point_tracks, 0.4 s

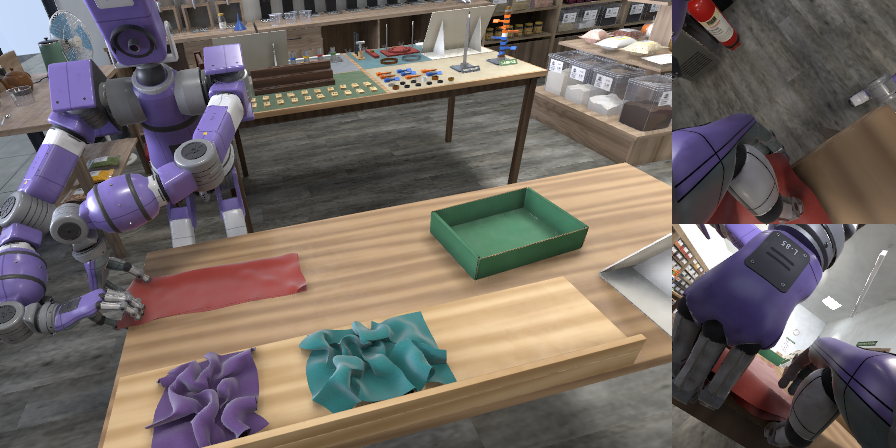R -456 207 915, 74 45 50, 64 -71 -30, 43, tips 15 17 124, 21 76 125, 4 76 125, -13 76 122. L -479 153 993, 74 45 50, 64 -71 -30, 43, tips 15 -18 124, 21 -76 125, 4 -76 125, -13 -77 122. Base. Camera 658, -7 -82 -57
0: (74.3, 296.2, 0.854)
1: (124.3, 324.4, 0.924)
2: (138.1, 306.2, 0.905)
3: (0.015, 0.017, 0.124)
4: (0.021, 0.076, 0.125)
5: (0.004, 0.076, 0.125)
6: (-0.013, 0.076, 0.122)
10: (86.2, 266.2, 0.933)
11: (144.2, 277.2, 0.983)
12: (131.4, 294.5, 1.002)
13: (0.015, -0.018, 0.124)
14: (0.021, -0.076, 0.125)
15: (0.004, -0.076, 0.125)
16: (-0.013, -0.077, 0.122)
base: (0.000, 0.000, 0.000)

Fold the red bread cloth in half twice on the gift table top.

0: (70.6, 295.3, 0.851)
1: (122.3, 321.9, 0.919)
2: (133.0, 308.1, 0.905)
3: (0.015, 0.028, 0.124)
4: (0.021, 0.065, 0.125)
5: (0.004, 0.069, 0.125)
6: (-0.013, 0.067, 0.122)
10: (83.0, 265.5, 0.931)
11: (139.5, 279.2, 0.985)
12: (129.7, 292.1, 0.998)
13: (0.015, -0.025, 0.124)
14: (0.021, -0.065, 0.125)
15: (0.004, -0.065, 0.125)
16: (-0.013, -0.067, 0.122)
